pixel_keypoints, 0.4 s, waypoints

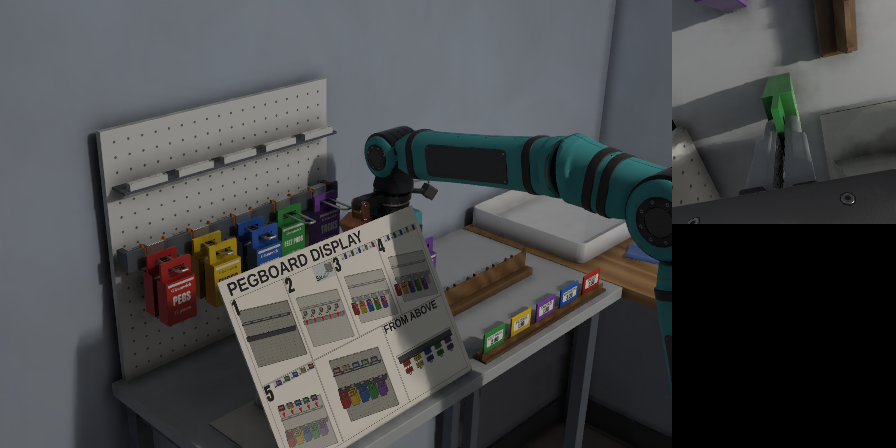R 101 77 1698, -1 92 40, 71 29 -64, 4. Camera 1672, 0 -92 -40

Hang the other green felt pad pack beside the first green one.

R565455508559540506566546508
